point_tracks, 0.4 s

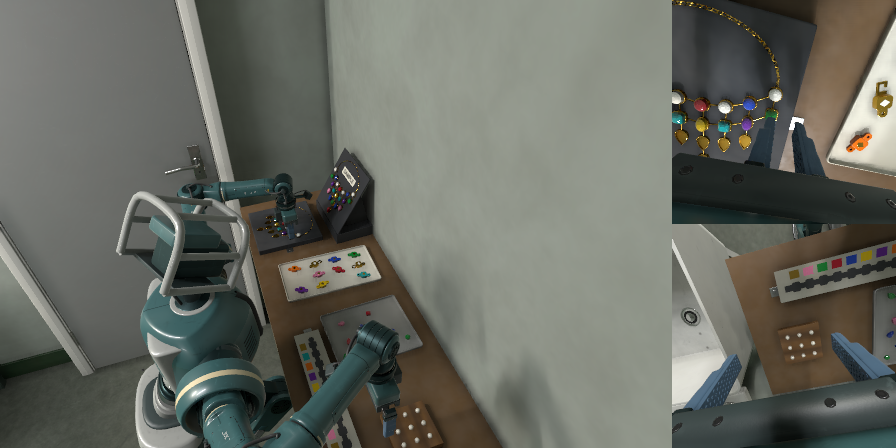R 84 371 948, 5 78 63, -31 -59 75, 110. L -163 32 1664, 6 78 63, 30 58 -75, 22. Base. Camera 1124, -5 -78 -63
0: (376.6, 369.5, 0.873)
1: (388.5, 432.4, 0.899)
2: (364.8, 376.7, 0.997)
10: (285.7, 205.2, 1.589)
11: (291.1, 235.3, 1.648)
12: (288.5, 228.4, 1.680)
base: (0.000, 0.000, 0.000)

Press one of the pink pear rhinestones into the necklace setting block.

0: (376.6, 369.6, 0.873)
1: (388.5, 432.5, 0.899)
2: (364.8, 376.7, 0.997)
10: (295.6, 219.0, 1.519)
11: (300.8, 250.0, 1.578)
12: (297.9, 242.4, 1.610)
